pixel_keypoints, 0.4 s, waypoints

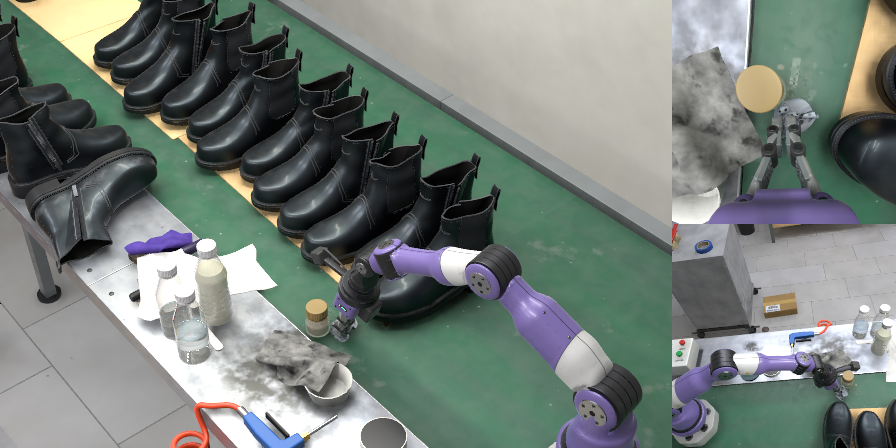R 11 178 1929, -22 58 79, 66 -51 55, 1. Camera 1402, -4 -76 -65

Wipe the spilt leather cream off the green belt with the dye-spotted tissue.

R523595501504653502511646500
